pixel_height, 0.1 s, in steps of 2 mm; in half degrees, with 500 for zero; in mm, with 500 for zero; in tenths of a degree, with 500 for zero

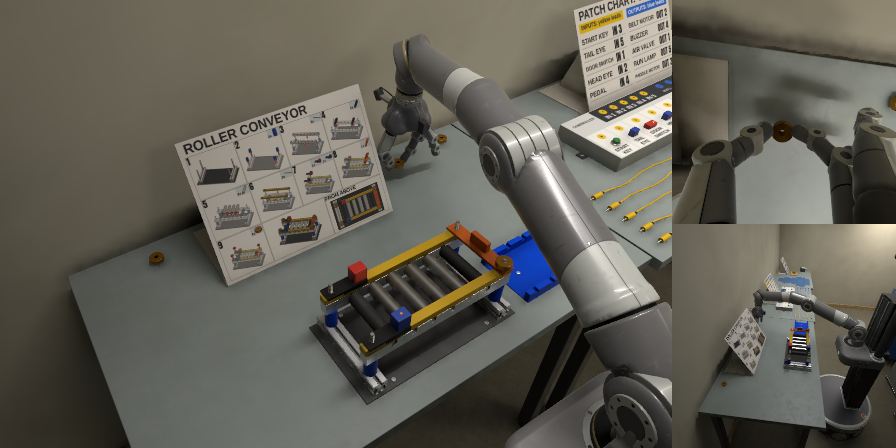R 144 779 1092, -5 99 12, 80 -3 60, 24, tips 0 -27 176, 30 103 173, 0 20 178, -30 99 175. Base. Camera 1635, -1 67 74, 100 1 0

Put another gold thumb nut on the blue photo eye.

R405153443500500500485t500509497i500505497m500486495r500500500 B500500500
